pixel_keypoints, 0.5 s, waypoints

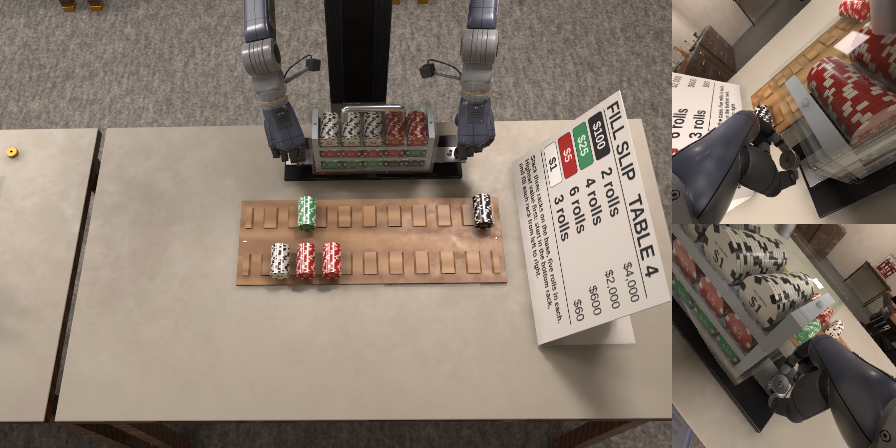R -91 -160 1487, 3 43 90, 35 84 -42, 20, tips 15 22 125, 15 72 125, 7 43 74, -10 41 65, -22 39 59. L 275 -160 1446, 3 43 90, 1 -90 43, 14, tips 15 -27 124, 15 -66 125, 6 -45 63, -11 -43 56, -22 -41 51. Base. Camera 1303, -3 -43 -90

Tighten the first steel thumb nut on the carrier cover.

R454347500457384499461401501t500503499i499491500m500500499r500499501l501500501 L632343500623384498624395502t501487497i502514496r500500500l501501500 B500500500
